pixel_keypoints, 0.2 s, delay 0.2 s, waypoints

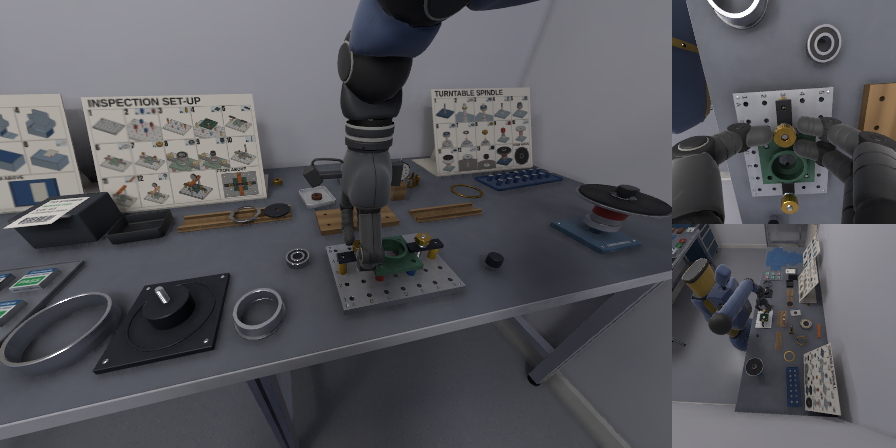R 41 45 389, 0 83 56, -10 -56 82, 26, tips 0 -25 159, 15 23 160, -15 23 160. Base. Head -3 34. Camera 318, 0 -83 -56

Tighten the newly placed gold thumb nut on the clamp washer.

R529443496525549503521526491t500505500i500495499m500496500 B500500500
